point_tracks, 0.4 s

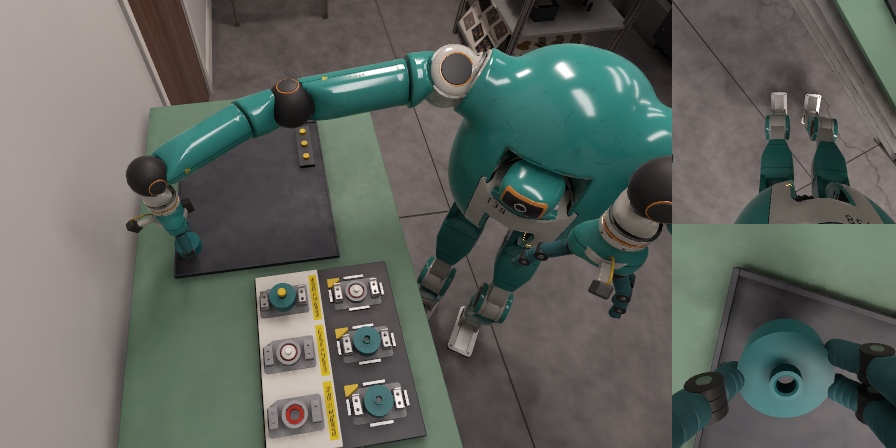R -331 40 970, 0 53 85, -48 -74 46, 44, tips 0 -30 145, 12 30 146, -12 31 146. L 353 88 665, 0 53 85, -87 -42 26, 126, tips 0 75 145, 12 -74 147, -12 -74 147. Base. Camera 916, 1 -53 -85
0: (168.2, 211.1, 0.868)
1: (190.4, 252.1, 0.956)
2: (181.0, 230.2, 0.985)
3: (0.000, -0.030, 0.145)
4: (0.012, 0.030, 0.146)
5: (-0.012, 0.031, 0.146)
10: (609.6, 241.8, 0.564)
11: (520.1, 260.0, 0.684)
12: (617.2, 303.3, 0.647)
13: (0.000, 0.075, 0.145)
14: (0.012, -0.074, 0.147)
15: (-0.012, -0.074, 0.147)
base: (0.000, 0.000, 0.000)

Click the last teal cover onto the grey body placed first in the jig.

0: (170.1, 209.4, 0.860)
1: (191.3, 248.3, 0.951)
2: (184.0, 231.3, 0.974)
3: (0.000, -0.001, 0.134)
4: (0.012, 0.006, 0.139)
5: (-0.012, 0.007, 0.139)
10: (609.5, 241.8, 0.564)
11: (520.1, 260.0, 0.684)
12: (617.2, 303.3, 0.647)
